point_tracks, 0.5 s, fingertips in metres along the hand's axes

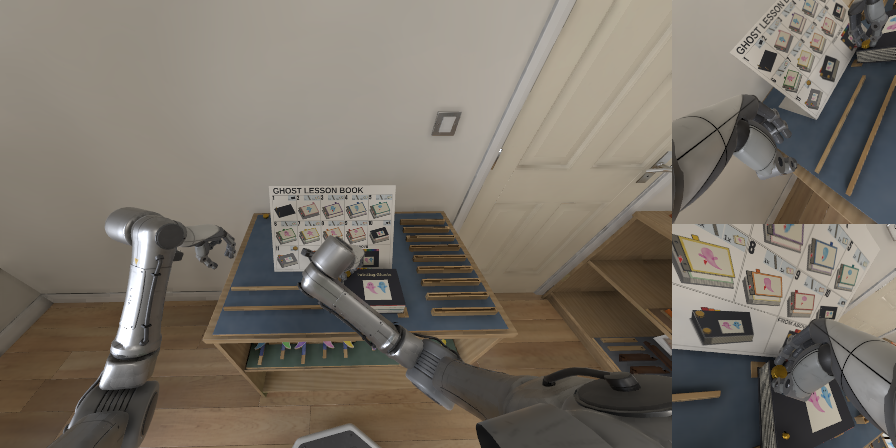R 36 155 722, 0 74 67, 49 -58 65, 19, tips 15 32 134, 26 67 135, 6 67 135, -11 47 60. L -334 102 654, 0 74 67, -51 57 -64, 33, tips 15 -26 134, 26 -75 135, 7 -75 136, -11 -43 71. Base. Head -12 41. Camera 1465, 0 -75 -66
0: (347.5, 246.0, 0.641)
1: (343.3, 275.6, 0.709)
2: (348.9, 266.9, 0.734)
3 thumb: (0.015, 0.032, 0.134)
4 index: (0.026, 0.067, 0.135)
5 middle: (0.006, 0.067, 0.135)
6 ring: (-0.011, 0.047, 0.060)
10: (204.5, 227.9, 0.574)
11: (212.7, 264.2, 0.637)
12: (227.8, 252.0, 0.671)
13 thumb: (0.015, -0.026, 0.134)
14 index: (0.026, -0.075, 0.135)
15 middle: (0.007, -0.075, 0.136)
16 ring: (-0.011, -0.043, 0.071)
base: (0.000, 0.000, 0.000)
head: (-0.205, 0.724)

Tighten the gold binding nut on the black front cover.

0: (347.6, 246.0, 0.642)
1: (342.2, 277.6, 0.703)
2: (350.1, 265.1, 0.740)
3 thumb: (0.014, 0.024, 0.134)
4 index: (0.026, 0.076, 0.135)
5 middle: (0.006, 0.076, 0.135)
6 ring: (-0.011, 0.045, 0.066)
10: (204.6, 227.9, 0.574)
11: (212.7, 264.2, 0.637)
12: (227.9, 252.0, 0.671)
13 thumb: (0.015, -0.026, 0.135)
16 ring: (-0.011, -0.044, 0.071)
